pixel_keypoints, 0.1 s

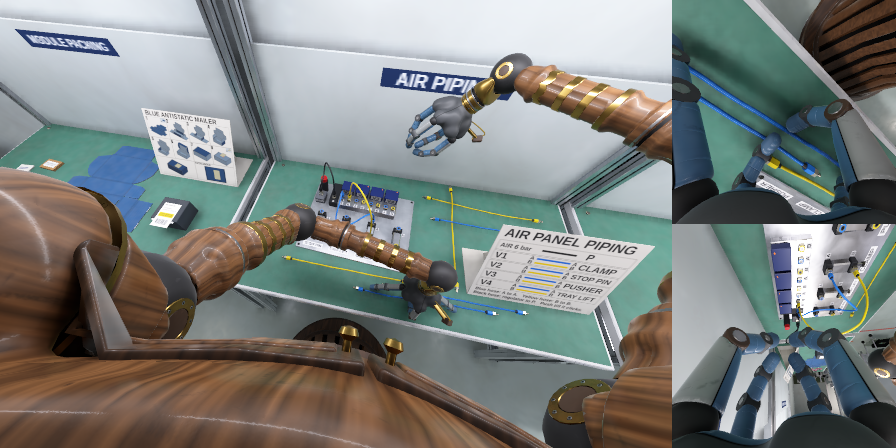R 265 -268 765, -52 30 80, -79 19 -59, 26, tips 0 -23 179, 24 0 179, 0 23 179, -23 0 178. L 278 279 848, 1 50 87, -27 83 -48, 17, tips 0 18 163, 146 0 157, 0 -19 163, -146 0 157. Base. Camera 876, 0 -50 -86

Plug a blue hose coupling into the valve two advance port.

R610344500582380504572379496i500500500m501500500r499500500 L583598501573616504574605497t500495500i500500500m500505500r500500500 B500500500
